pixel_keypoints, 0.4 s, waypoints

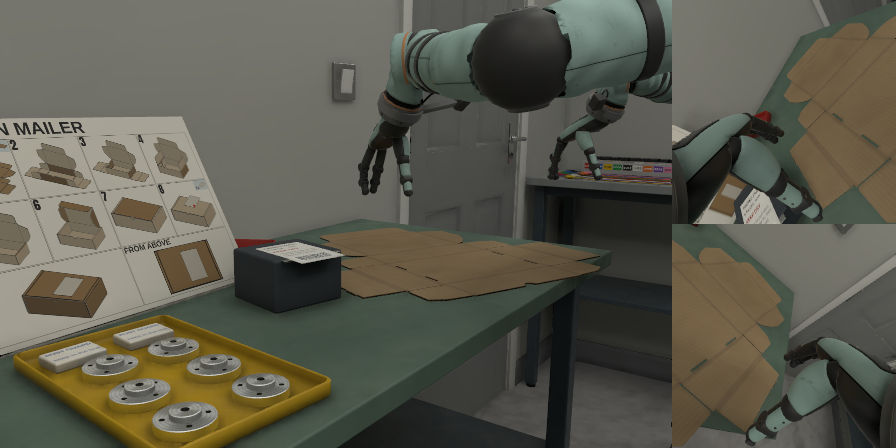R 438 -91 1169, 3 99 11, -51 -8 86, 81, tips 13 -10 103, 18 89 104, 3 90 105. L 79 -54 963, 4 99 12, 50 8 -86, 81, tips 13 10 103, 18 -89 104, 3 -90 105. Base. Camera 276, 0 -98 -18

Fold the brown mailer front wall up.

R711389558t500500500i500500500m500500500 L524403565 B500500500
